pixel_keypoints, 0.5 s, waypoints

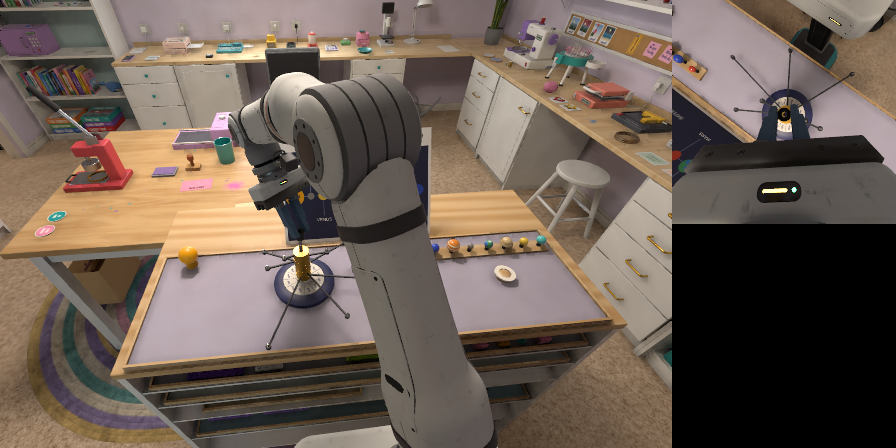R -79 10 677, 36 87 33, -69 49 -54, 18. Base. Camera 658, 0 -74 -67

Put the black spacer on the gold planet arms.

R439436514467508506460516520 B500500500
